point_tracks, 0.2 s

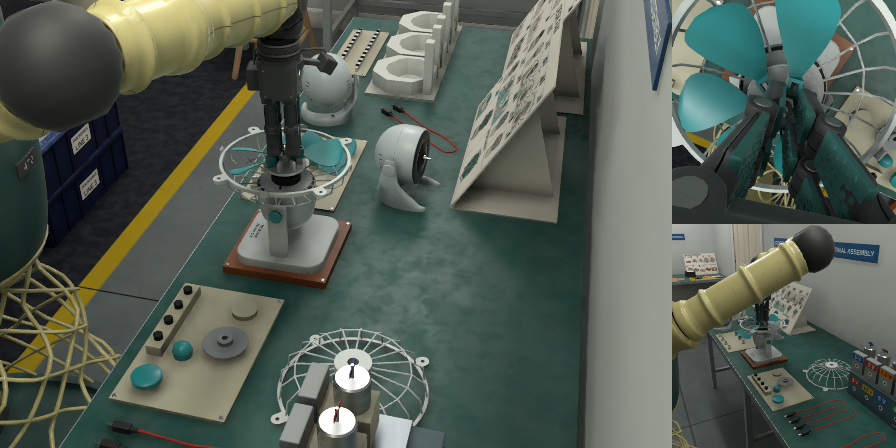R -82 -130 1299, 1 82 57, -6 57 -82, 10. Base. Camera 844, -1 -82 -57
0: (279.2, 70.0, 1.230)
1: (283.9, 136.0, 1.311)
2: (281.8, 145.3, 1.286)
base: (0.000, 0.000, 0.000)

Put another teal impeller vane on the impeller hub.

0: (279.3, 71.6, 1.232)
1: (283.7, 138.1, 1.311)
2: (281.9, 146.0, 1.290)
